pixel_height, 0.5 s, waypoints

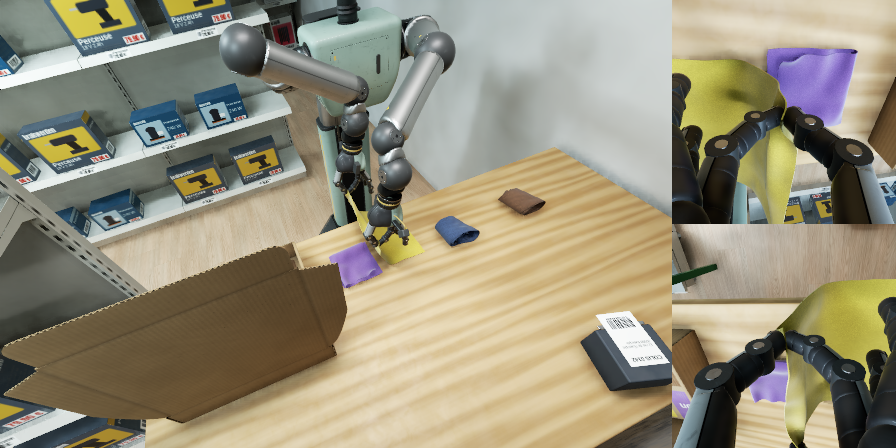R -44 663 734, -19 98 -7, 92 20 34, 0, tips 0 -6 145, 23 78 145, 0 6 148, -23 78 145. L 38 681 525, -19 98 -7, -92 -20 -34, 0, tips 0 7 146, 23 -77 145, 0 -5 148, -23 -77 145. Base. Camera 805, -9 74 66, 99 12 0

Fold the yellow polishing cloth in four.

R345190139500500501500t500512495i500500500m500481490r500501500 L376242121500500501501t500487494i500500500m500520490r500500500 B500500500
